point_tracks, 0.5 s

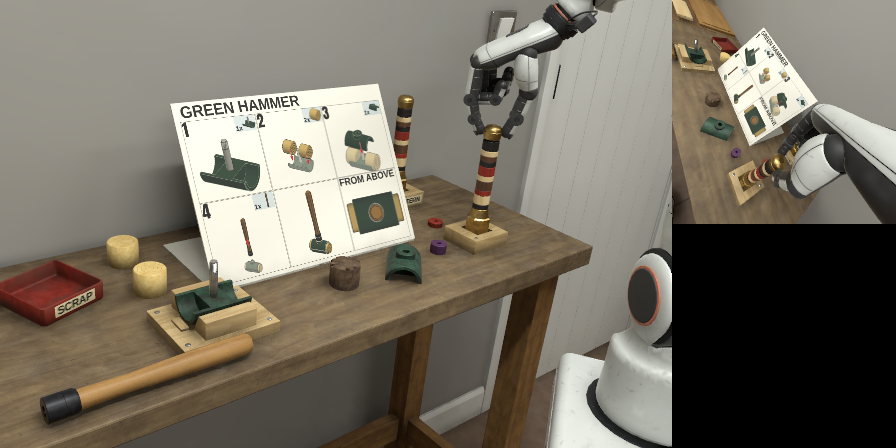R 278 -175 1264, -7 91 41, -95 -19 25, 14, tips 17 40 177, 24 88 178, 9 63 99, -14 58 89, -30 57 80. Base. Camera 561, 7 -91 -41
0: (502.7, 56.8, 1.215)
1: (501.0, 126.1, 1.260)
2: (481.6, 123.1, 1.269)
3: (0.017, 0.040, 0.177)
4: (0.024, 0.088, 0.178)
5: (0.009, 0.063, 0.099)
6: (-0.014, 0.058, 0.089)
7: (-0.030, 0.057, 0.080)
base: (0.000, 0.000, 0.000)

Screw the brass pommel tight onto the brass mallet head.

0: (502.8, 56.6, 1.215)
1: (502.8, 126.2, 1.259)
2: (479.9, 122.6, 1.269)
3: (0.012, 0.036, 0.177)
4: (0.030, 0.091, 0.178)
7: (-0.030, 0.058, 0.079)
base: (0.000, 0.000, 0.001)
